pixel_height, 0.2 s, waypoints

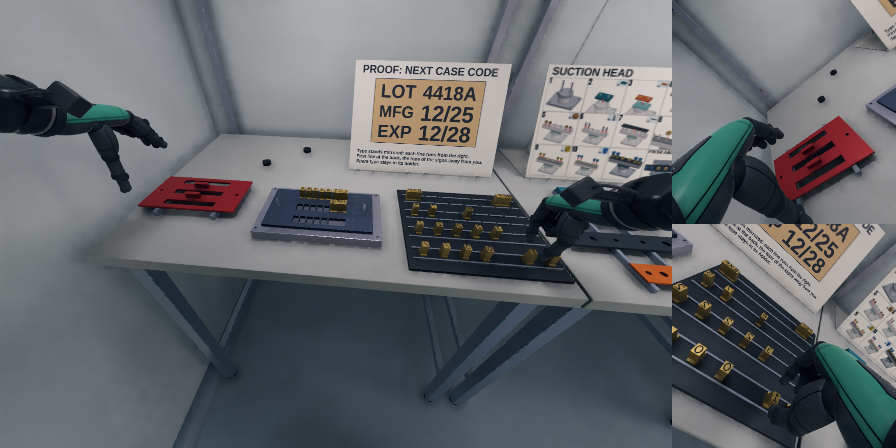R 373 325 309, 0 100 0, 10 0 99, 16, tips 15 25 125, 14 69 126, 7 43 74, -10 40 66, -22 39 60. L -356 223 415, 3 97 24, -10 24 -97, 96, tips 15 12 123, 21 -106 124, 4 -106 125, -13 -107 122, -28 -104 102. Base. Camera 373, 1 67 74, 100 -1 0

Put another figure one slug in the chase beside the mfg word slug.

R537246043500500500501t500499500i500500500m500500500r500500499l500500500 L142162150 B500500500
